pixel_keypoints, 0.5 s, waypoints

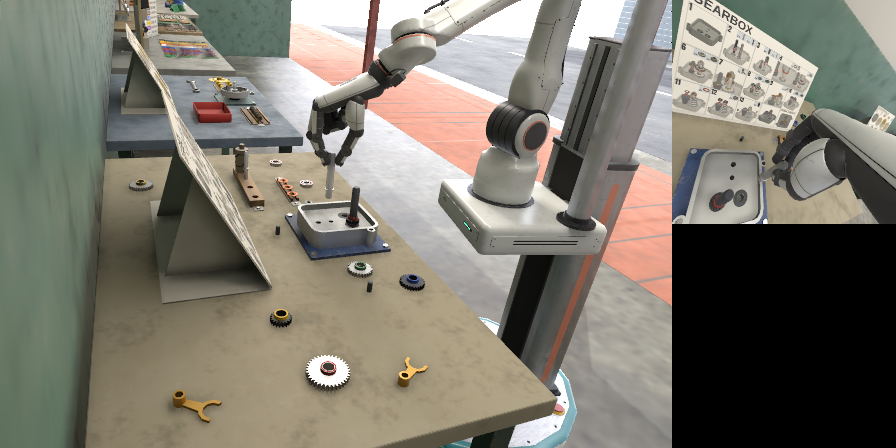R -8 -150 1116, -11 88 45, -98 -18 11, 6, tips 22 51 176, 34 78 178, 9 78 178, -14 61 80, -31 60 72. Base. Camera 534, 9 -89 -45

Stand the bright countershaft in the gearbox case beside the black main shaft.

R520339489518420489509419489t501510497i499494498m500495498r500500500l501499501
